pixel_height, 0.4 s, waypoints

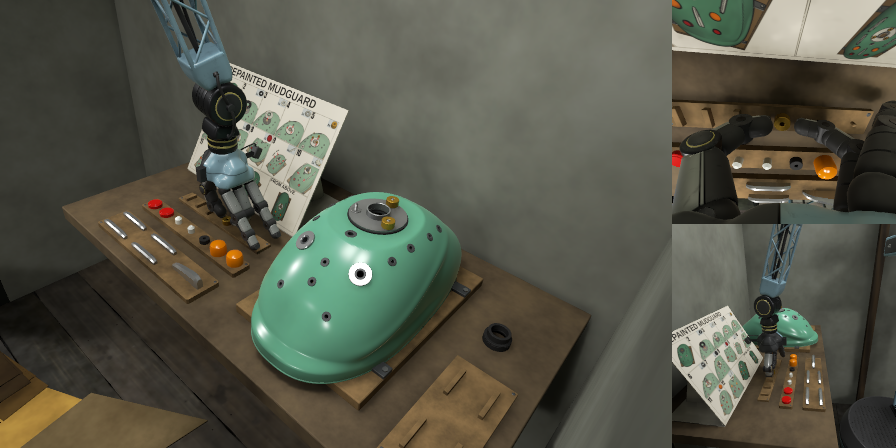R -201 606 871, 0 100 0, 75 0 -66, 26, tips 0 -26 158, 30 123 159, 0 23 160, -30 125 157. Base. Camera 626, 4 57 82, 100 -7 0

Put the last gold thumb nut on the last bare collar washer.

R228218020500500500490t500506499i500502499m500495500r500500500 B500500500
